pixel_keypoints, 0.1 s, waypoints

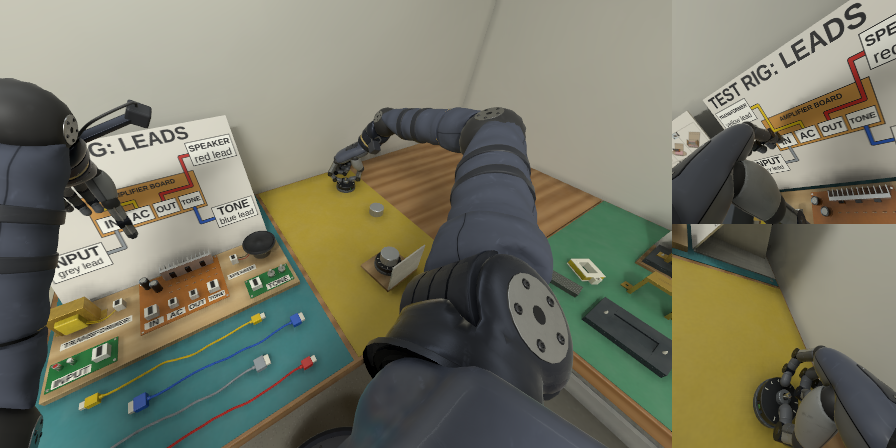R 31 -134 817, 0 73 68, -97 -15 17, 9, tips 12 30 106, 24 64 108, 6 44 75, -10 41 66, -21 40 60. L -380 -12 439, 0 73 68, 78 42 -45, 96, tips 15 12 123, 21 -106 124, 4 -106 125, -13 -107 122, -28 -104 102. Camera 480, 0 -73 -68

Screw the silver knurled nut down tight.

R510384499512436500506436498t495506500i505493500m500500499r500500499l500500499 L231393500
